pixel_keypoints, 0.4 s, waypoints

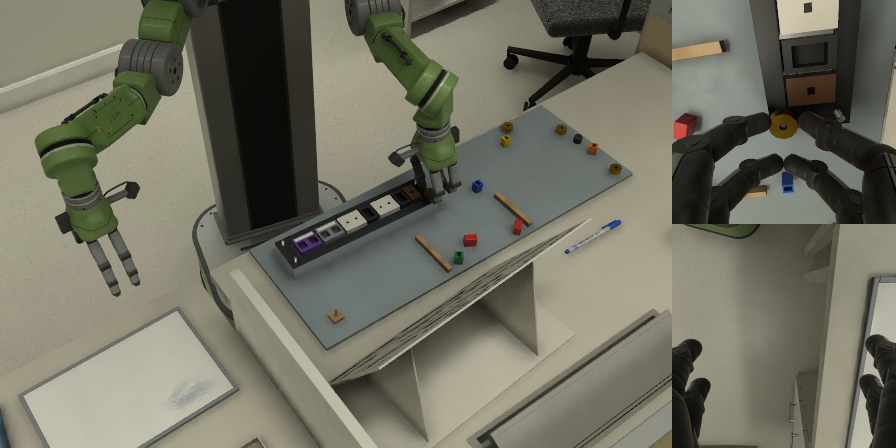R -404 59 1357, 2 67 74, 60 59 -55, 126, tips 18 -74 147, 18 74 147, -18 74 147, -18 -74 147. L 194 -72 1492, 13 62 77, -40 -68 62, 20, tips 20 18 145, 18 -18 146, -18 -8 143, -18 8 143. Base. Camera 1129, -2 -67 -74

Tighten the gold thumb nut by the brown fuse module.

R254479500i500500500m500500500r500500500 L596378500592434500604448504t500498500i500503499m500500500r500500500 B500500500
